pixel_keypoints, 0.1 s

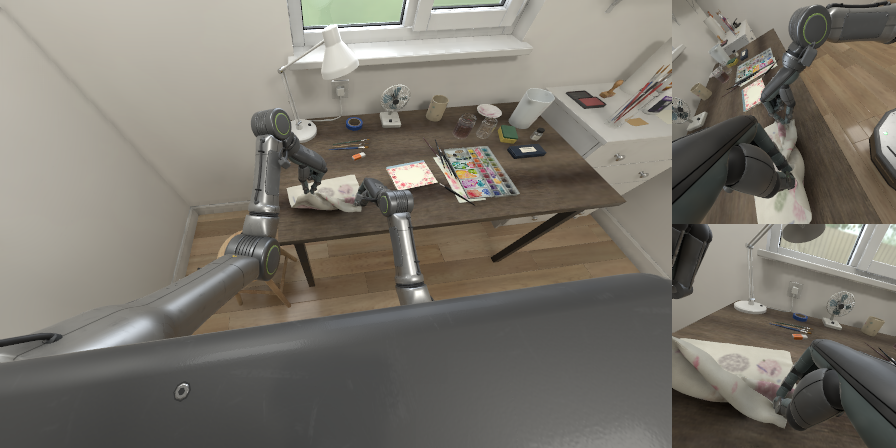R 82 -87 856, -36 36 86, 9 -91 41, 0, tips 19 48 146, 20 63 147, 8 54 75, -12 51 67, -26 50 60. L -87 -115 753, -18 62 77, -93 16 -34, 0, tips 17 -46 150, 20 -62 150, 7 -54 74, -12 -51 66, -26 -50 60. Camera 728, 0 -52 -86

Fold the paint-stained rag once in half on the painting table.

R537436489521464490522457491t499496502i499506502m499498514r500496512l501497510 L477403500t503475491i504523491m500500499r500500500l501500500
